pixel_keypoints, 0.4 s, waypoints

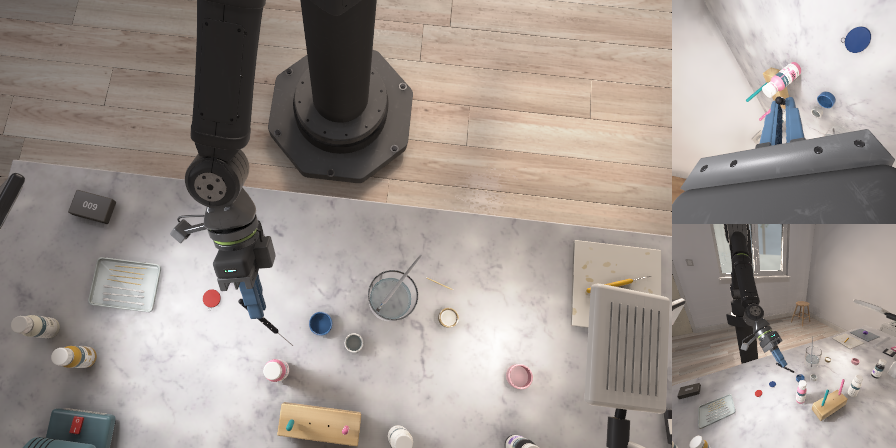R -120 125 871, 16 86 49, 7 -51 86, 8. Camera 1007, -2 -23 -97

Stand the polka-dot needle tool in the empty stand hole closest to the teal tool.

R424568461443666482438652473
